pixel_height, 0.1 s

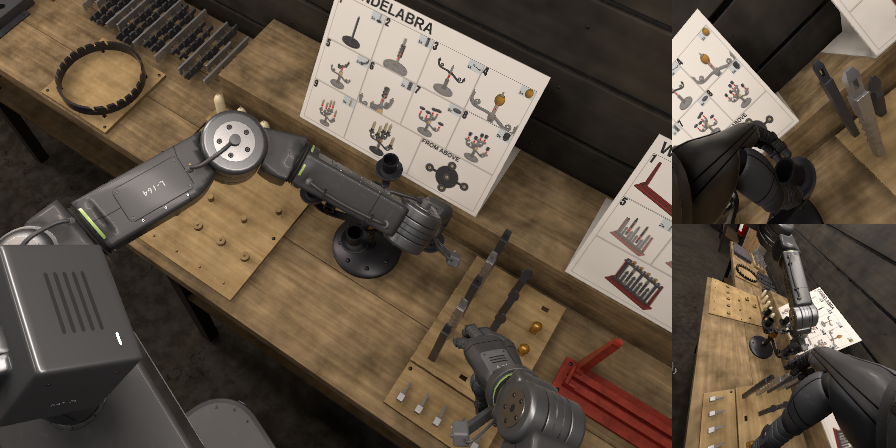R 190 866 219, 0 100 0, -18 0 98, 81, tips 13 -10 103, 18 89 104, 3 89 105, -11 90 102, -24 88 86. L 183 1038 519, -1 100 -1, -53 -1 -85, 34, tips 13 -16 104, 20 -63 105, 5 -63 105, -8 -34 54, -18 -33 49. Base. Camera 1190, 1 89 46, 100 -1 0

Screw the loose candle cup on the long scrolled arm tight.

R470374324 L431233152500500500492t500495500i500505500m500504500r500500502l500500501
